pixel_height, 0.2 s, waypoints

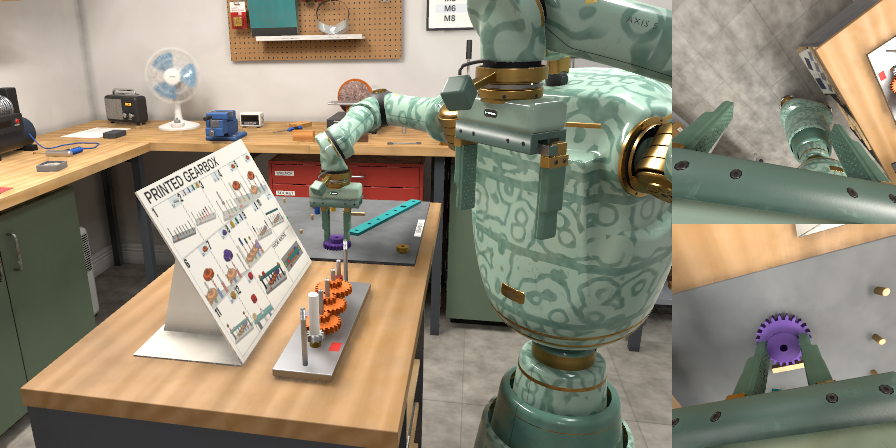R -9 457 1304, 0 100 0, -98 0 22, 34. L 174 195 622, 0 100 0, -47 0 88, 110. Base. Camera 490, -1 31 95, 100 3 0

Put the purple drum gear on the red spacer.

R336234034500500500490 L501211295 B500500500
